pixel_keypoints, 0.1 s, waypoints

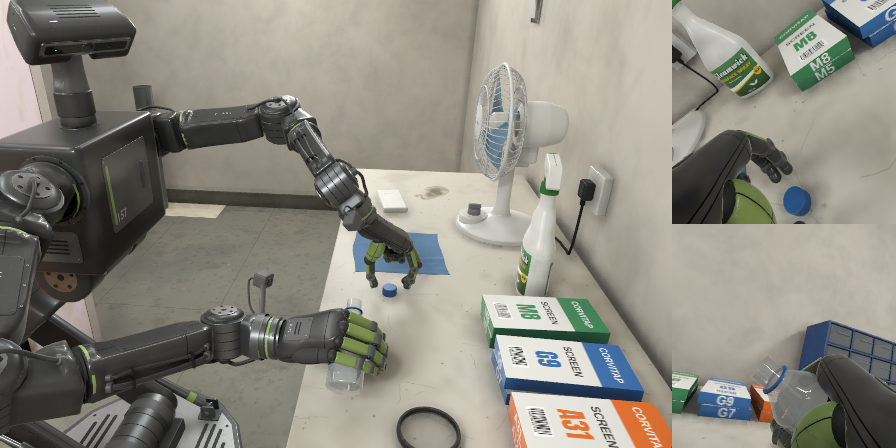R 58 182 731, 84 46 30, 52 -51 -68, 0, tips 17 42 119, 21 55 122, 4 55 122, -12 59 122, -27 65 109. L 105 111 986, -1 91 42, -100 2 -6, 47, tips 15 -16 124, 24 -79 125, 6 -78 125, -10 -40 66, -21 -39 59. Camera 540, 1 -91 -42

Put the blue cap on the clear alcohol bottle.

R469626498535674504543668503t502521491i499489496m500500500r500500500l500498500 L555509506537592505567591505t500493499i500504499m500503499r500500499l500500499
